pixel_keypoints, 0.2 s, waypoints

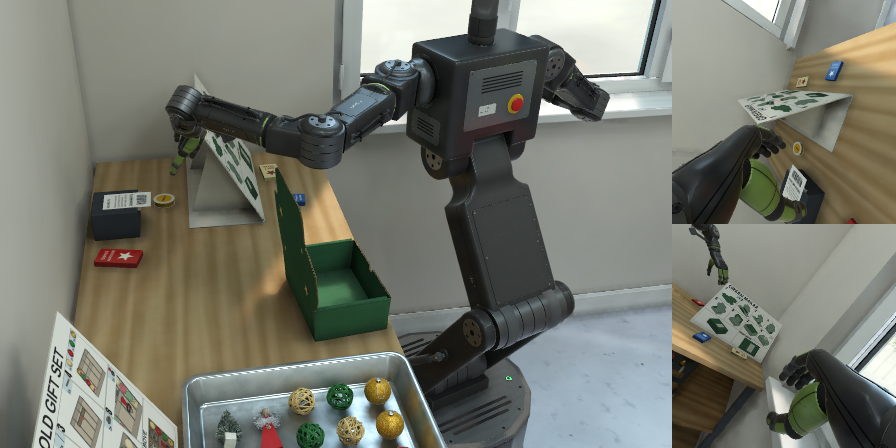R 245 -359 2200, -59 70 41, -81 -51 -30, 46, tips 15 16 125, 21 77 125, 4 77 125, -13 78 122, -27 80 109. L -350 -144 1733, -42 73 54, -23 49 -84, 79, tips 15 0 124, 21 -93 125, 4 -94 125, -12 -94 122, -27 -95 107. Base. Camera 1791, 2 -86 -51

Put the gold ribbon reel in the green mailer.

R609267500t500500500i501500500m500500500r500501500l499501500 L353345504325417507343392503t499500501i500500500m500500500r499500500l500500500 B500500500
